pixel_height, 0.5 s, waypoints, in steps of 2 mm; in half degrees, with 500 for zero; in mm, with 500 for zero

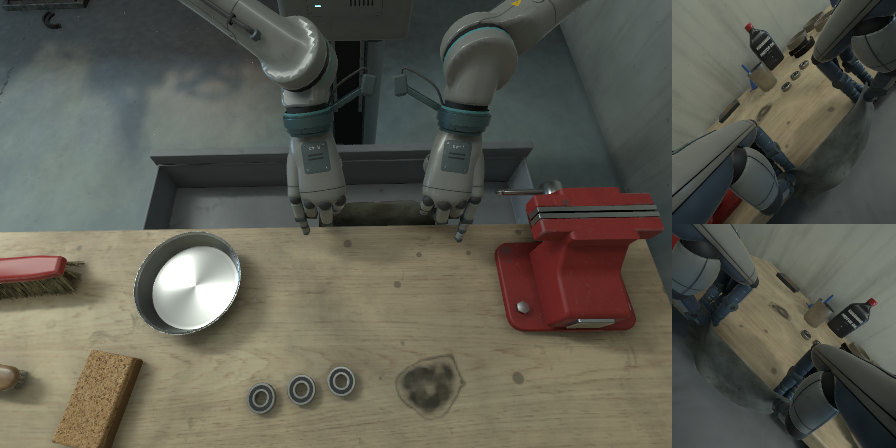R -25 509 270, 0 100 -3, 15 -3 -99, 0, tips 14 36 119, 21 49 119, 5 52 120, -12 48 120, -27 81 106. L 123 508 265, 1 100 -3, 19 3 98, 0, tips 14 -36 119, 22 -48 119, 2 -49 121, -12 -48 120, -28 -93 103. Camera 1438, -3 90 43, 100 4 0

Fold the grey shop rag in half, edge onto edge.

R331243462493515501500t506527485i498482491m500496498r500500500l500495501 L433252465494515501500t506473485i497518490m502506497l500503501
